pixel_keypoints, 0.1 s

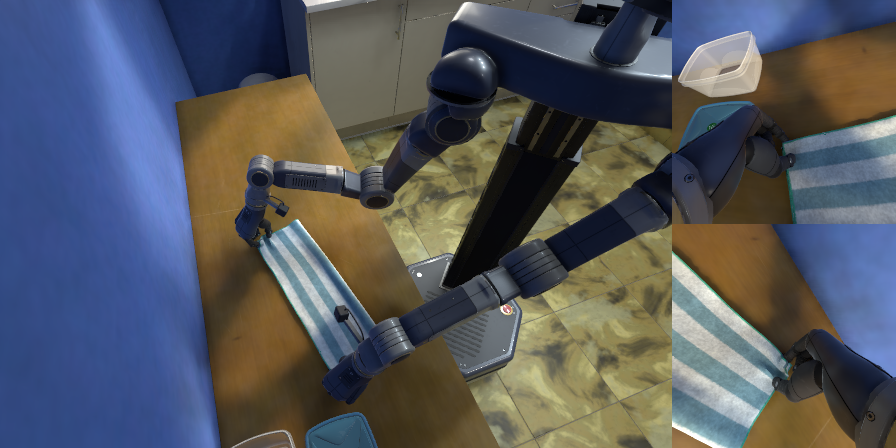R -211 44 1063, 22 42 88, -72 68 -14, 8, tips 15 30 124, 16 63 125, 6 43 71, -10 40 64, -22 40 56. L 5 343 841, -3 31 95, 71 -66 23, 10, tips 15 -30 124, 15 -65 126, 7 -44 70, -10 -41 64, -22 -40 58. Camera 906, -3 -58 -81

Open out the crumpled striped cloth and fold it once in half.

R407493493431513495421527493t500491500i500509500m500500502r500500502l500500502 L502727492506711494494729492t500505500i500496499m499500502r500500502l500500501
